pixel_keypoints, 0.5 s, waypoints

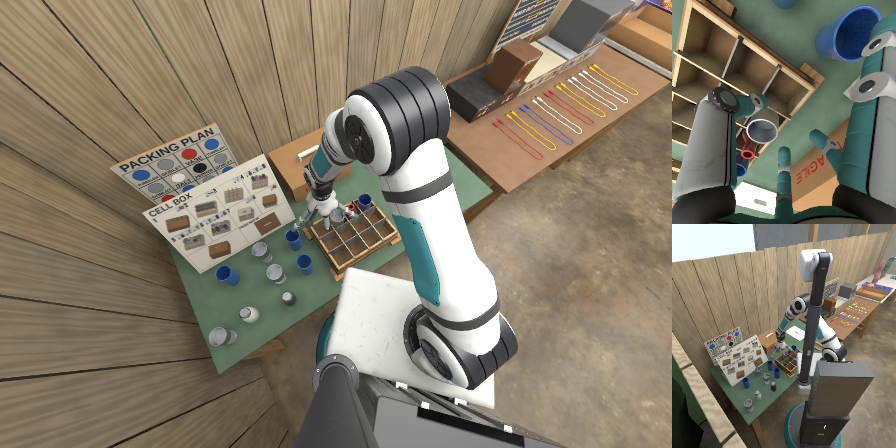R -45 -31 920, 0 42 91, -23 -88 41, 69, tips 0 -43 146, 113 -37 129, 25 34 147, -25 35 147, -110 -36 132. Base. Camera 965, 0 -43 -90

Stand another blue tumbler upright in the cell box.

R450485489450527488460490492t500500500i499500500m500500500r500500500l496499496
